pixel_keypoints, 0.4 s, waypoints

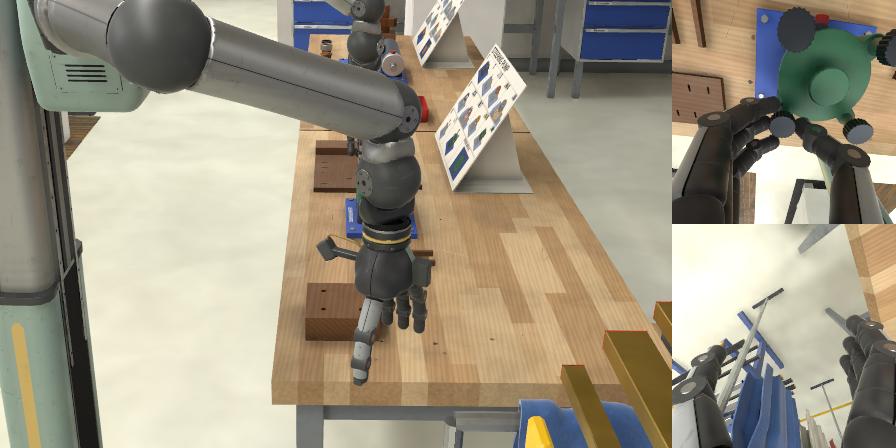R 61 154 1158, 0 90 43, 44 -39 81, 122, tips 0 -71 144, 23 69 147, 0 69 147, -23 69 147. L 57 -159 1959, -2 91 41, 5 41 -91, 22, tips 0 19 145, 23 -13 144, 0 -21 147, -23 -11 144. Base. Camera 806, 1 -91 -41

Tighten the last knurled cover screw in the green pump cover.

R549554500522720499568636502t500500500i500501500m500500500r500500500 L526310500523393504526387496t500487495i500500500m500513496r500500500 B500500500
